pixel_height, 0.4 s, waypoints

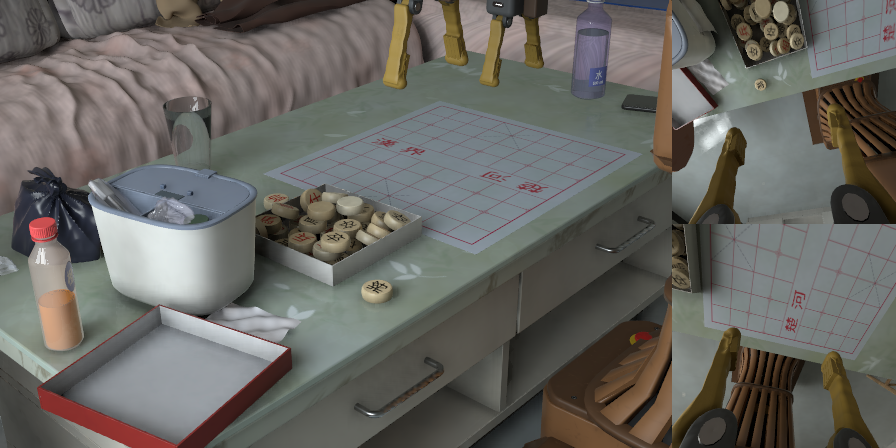R 250 434 1380, 0 100 0, 70 0 71, 100. L 98 341 1103, 0 100 0, 70 0 71, 100. Camera 631, -1 44 90, 100 3 0

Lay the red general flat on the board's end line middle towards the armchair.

R511076184 L426075277
